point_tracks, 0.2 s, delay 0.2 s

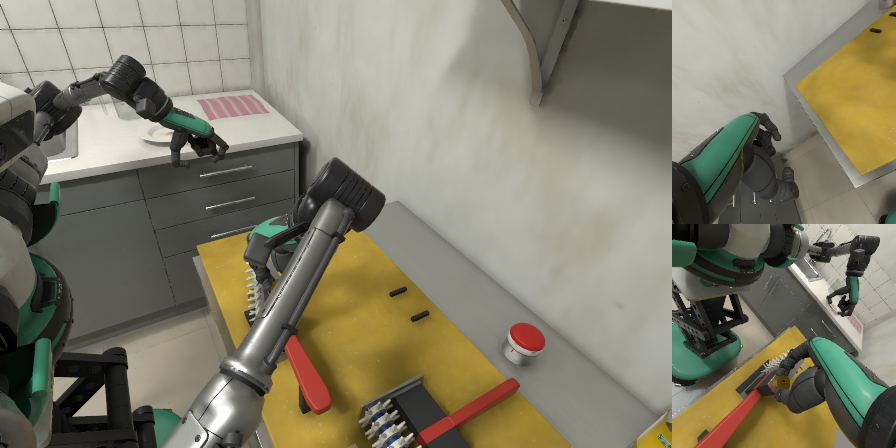R -89 89 539, -6 81 59, -75 -43 51, 16, tips 10 28 124, 21 56 124, 11 61 125, -10 41 57, -21 40 52. L -299 -128 825, -5 80 59, -87 25 -42, 28, tips 16 -17 107, 16 -77 107, 6 -44 74, -10 -40 66, -22 -39 60. Base. Camera 613, 6 -80 -59
0: (270.4, 216.9, 0.468)
1: (282.4, 290.6, 0.530)
2: (266.0, 278.0, 0.548)
3: (0.010, 0.028, 0.124)
4: (0.021, 0.056, 0.124)
5: (0.011, 0.061, 0.125)
6: (-0.010, 0.041, 0.057)
7: (-0.021, 0.040, 0.052)
10: (191.0, 112.8, 0.754)
11: (189.4, 167.6, 0.815)
12: (211.4, 163.6, 0.835)
13: (0.016, -0.017, 0.107)
14: (0.016, -0.077, 0.107)
15: (0.006, -0.044, 0.074)
16: (-0.010, -0.040, 0.066)
17: (-0.022, -0.039, 0.060)
base: (0.000, 0.000, 0.000)

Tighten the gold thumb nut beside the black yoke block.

0: (270.3, 216.1, 0.470)
1: (277.6, 287.5, 0.534)
2: (271.2, 278.4, 0.548)
3: (0.021, 0.070, 0.103)
4: (0.020, 0.038, 0.115)
5: (0.005, 0.040, 0.114)
6: (-0.010, 0.043, 0.056)
7: (-0.022, 0.042, 0.051)
10: (191.2, 112.8, 0.755)
11: (189.6, 167.6, 0.816)
12: (211.5, 163.6, 0.836)
13: (0.016, -0.018, 0.107)
14: (0.016, -0.076, 0.108)
16: (-0.010, -0.040, 0.065)
17: (-0.021, -0.039, 0.060)
